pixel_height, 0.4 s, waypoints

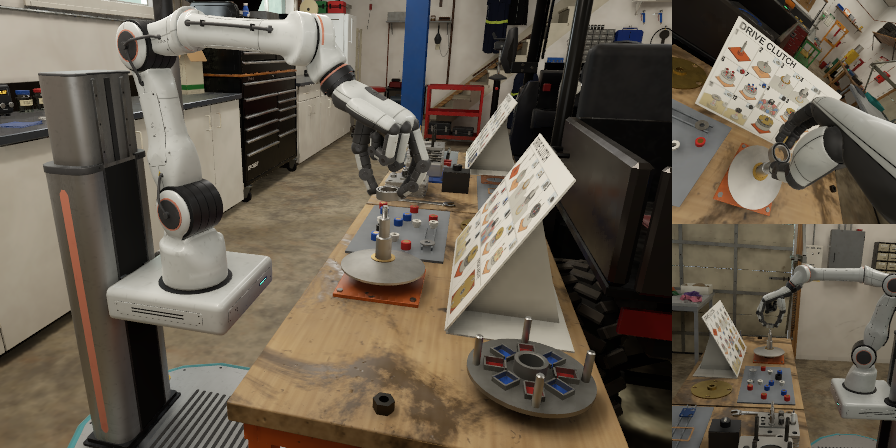R 100 231 875, 6 100 -1, 94 -6 -35, 37, tips 22 36 177, 34 94 178, 9 96 178, -15 61 80, -31 60 72. Base. Camera 419, 0 33 94, 100 -1 0

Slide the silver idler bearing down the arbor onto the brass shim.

R385187186498503501485t500518495i499493498m500491497r500500500l501500500 B500500500
